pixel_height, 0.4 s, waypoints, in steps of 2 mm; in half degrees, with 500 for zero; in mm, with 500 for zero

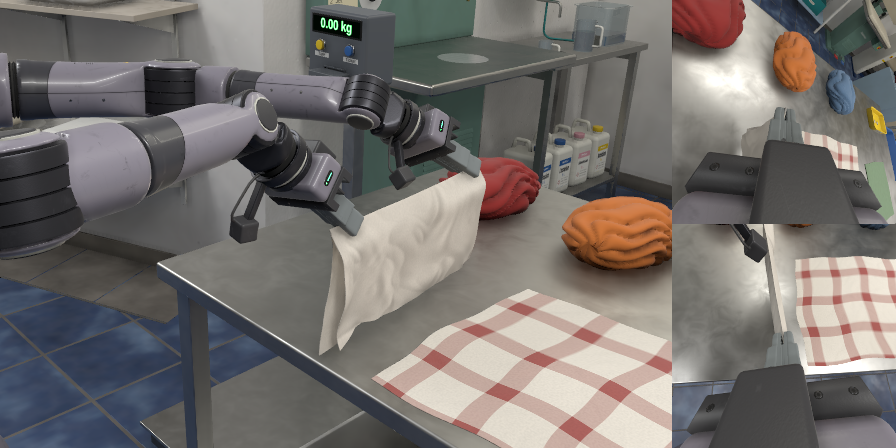R 25 371 876, 57 70 43, 73 -19 -65, 2. L 210 373 1101, 79 54 30, 58 -48 -66, 2. Camera 1403, 1 39 92, 100 -2 0

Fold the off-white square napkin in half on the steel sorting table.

R364227517498500499501 L481169516497498494501
